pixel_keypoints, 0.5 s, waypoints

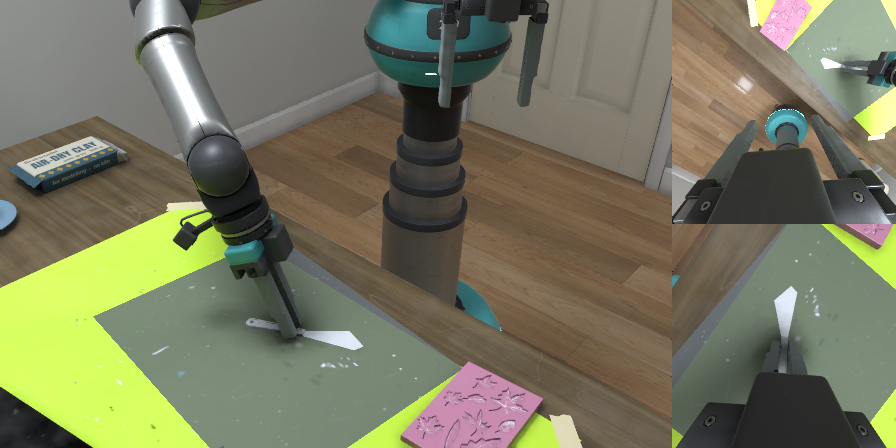R -58 126 956, 33 84 42, -26 51 -82, 12. L 171 -149 862, 0 84 55, -100 2 -3, 80. Camera 643, 0 -84 -55

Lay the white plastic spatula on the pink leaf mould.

R417498482457608481450628484 L659152500
